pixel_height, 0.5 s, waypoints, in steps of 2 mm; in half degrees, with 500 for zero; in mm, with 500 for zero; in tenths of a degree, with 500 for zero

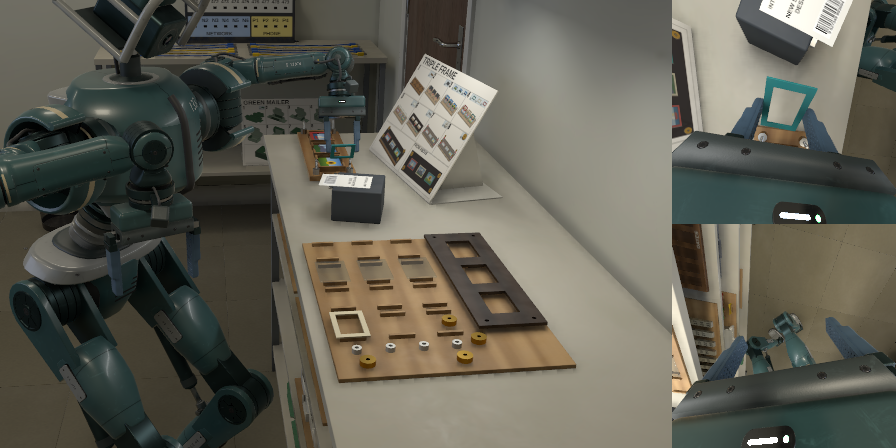R -258 573 1127, 0 100 0, -84 0 -55, 110. L 31 609 1907, 5 91 -40, -100 2 -7, 56. Base. Camera 1513, 1 39 92, 100 -3 0

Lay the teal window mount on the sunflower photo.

R155276470 L332136449567489499491 B500500500
